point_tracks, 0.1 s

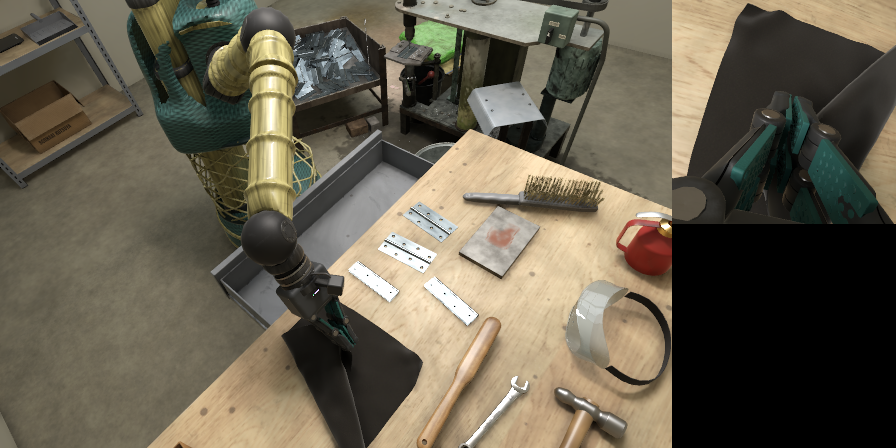R 10 200 754, 50 77 40, -65 64 -41, 2. Camera 1673, -13 -62 -77
0: (305.4, 287.2, 0.706)
1: (344.8, 330.2, 0.759)
2: (336.7, 339.5, 0.749)

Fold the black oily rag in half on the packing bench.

0: (308.2, 283.5, 0.706)
1: (345.3, 321.2, 0.772)
2: (338.8, 331.2, 0.761)
